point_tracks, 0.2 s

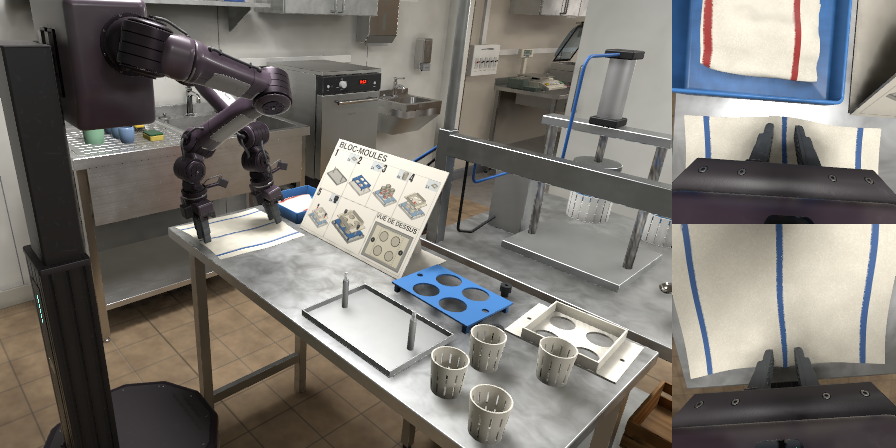R -381 36 1488, 7 88 47, 66 32 -69, 28. L -195 -20 1638, 20 81 56, 65 32 -69, 27. Base. Camera 1501, 4 -92 -39
0: (194.9, 197.8, 1.432)
1: (199.1, 232.7, 1.505)
2: (207.0, 238.2, 1.472)
10: (262.9, 184.5, 1.571)
11: (277.8, 218.9, 1.621)
12: (269.3, 214.3, 1.654)
base: (0.000, 0.000, 0.000)

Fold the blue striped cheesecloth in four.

0: (195.0, 198.6, 1.433)
1: (199.6, 233.7, 1.504)
2: (206.6, 238.7, 1.475)
10: (262.7, 185.4, 1.571)
11: (277.1, 219.5, 1.624)
12: (269.5, 215.3, 1.653)
